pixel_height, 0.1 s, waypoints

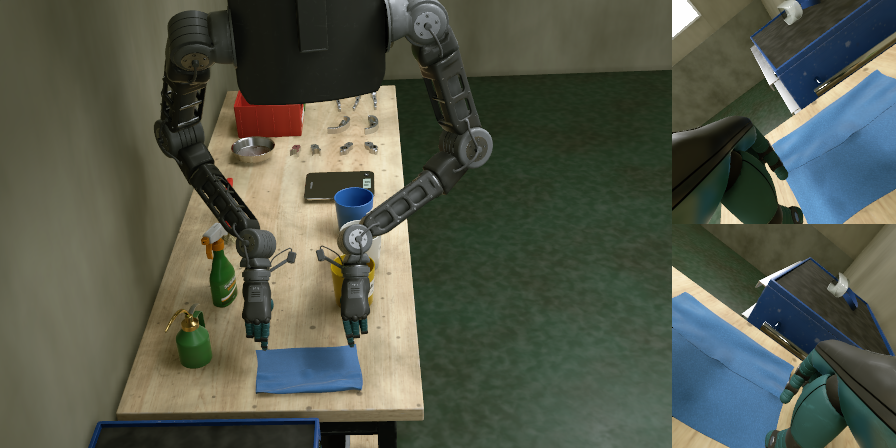R -224 1239 1487, -1 100 -1, -2 -1 -100, 19, tips 14 23 124, 15 71 125, 6 43 74, -10 40 66. L -23 1237 1486, 0 100 1, 1 -1 100, 19, tips 15 -23 124, 15 -70 126, 6 -43 74, -10 -40 66. Base. Camera 1300, -3 53 85, 100 5 0

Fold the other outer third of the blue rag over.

R263348028500500499499t500500500i500500500m500500500r500500499 L348343030500500500499t500500500i500500500m500500500r500500500 B500500500
